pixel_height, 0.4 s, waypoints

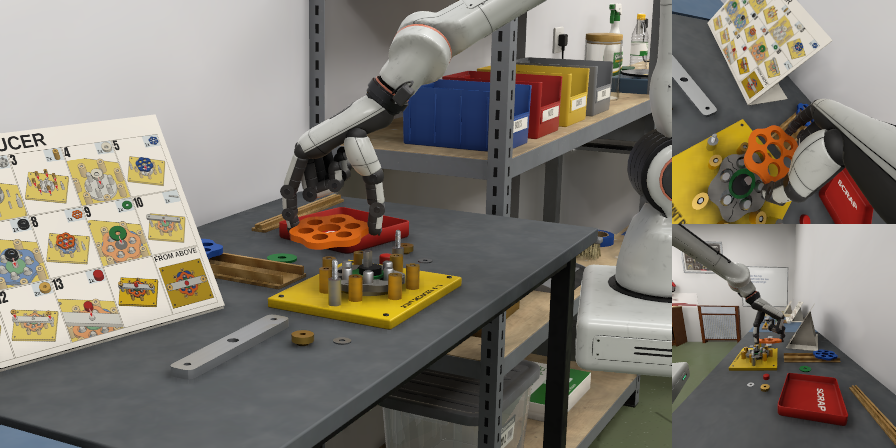R -4 396 1633, 2 100 0, -98 2 18, 70, tips 22 4 177, 22 126 178, 9 64 89, -14 61 79, -31 60 72. Base. Camera 501, 0 24 97, 100 0 0

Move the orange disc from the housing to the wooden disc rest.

R296221097499444502485t501525500i502472499m500500500r500500499l501500500 B500500500
